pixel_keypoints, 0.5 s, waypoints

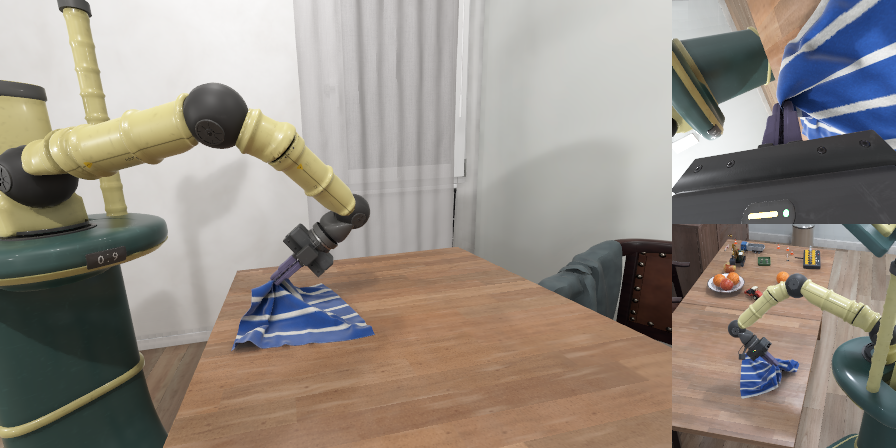R -130 120 673, -74 66 13, 67 73 16, 3. Camera 339, -5 -98 -21

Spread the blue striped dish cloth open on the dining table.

R478533462440577501445585496
